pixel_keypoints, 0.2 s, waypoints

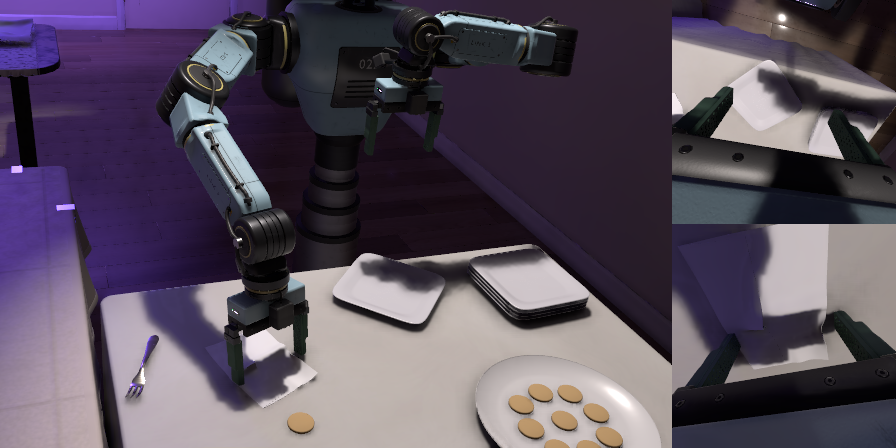R -102 210 1075, 1 93 38, 74 -26 62, 109. L 116 -143 1274, -11 86 49, 93 -9 37, 110. Camera 737, 11 -86 -49

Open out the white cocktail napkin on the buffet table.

R432600506399728505467678507 L572288500
